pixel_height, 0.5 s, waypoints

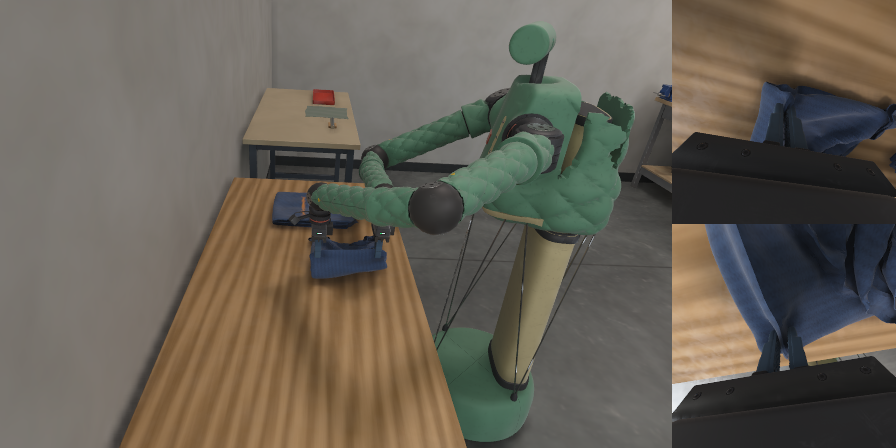R 191 813 1322, 0 100 0, -4 0 100, 12. L -11 813 1301, 0 100 0, -5 0 100, 4. Base. Camera 910, 3 47 88, 100 -6 0

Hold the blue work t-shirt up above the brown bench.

R381195287500500500495 L319193288500500500502 B500500500
